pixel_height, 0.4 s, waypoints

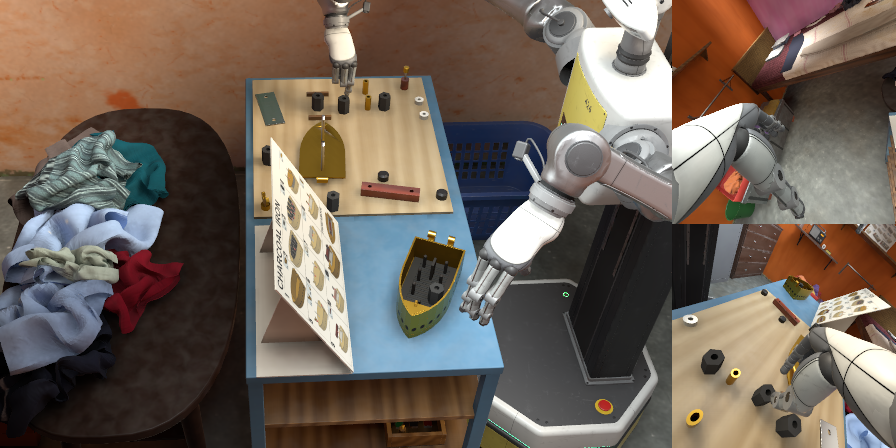R 70 1350 1853, 0 100 -1, 19 -2 -98, 18, tips 15 26 134, 17 75 136, 7 47 80, -11 43 71. L 272 979 854, 0 100 0, 72 0 70, 104, tips 9 10 133, 25 -112 135, 7 -113 135, -11 -113 131. Base. Camera 1446, 2 71 71, 100 -3 0

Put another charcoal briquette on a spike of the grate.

R343091072502503500501t500500500i500501500m500500500r500500500 L495285467 B500500500
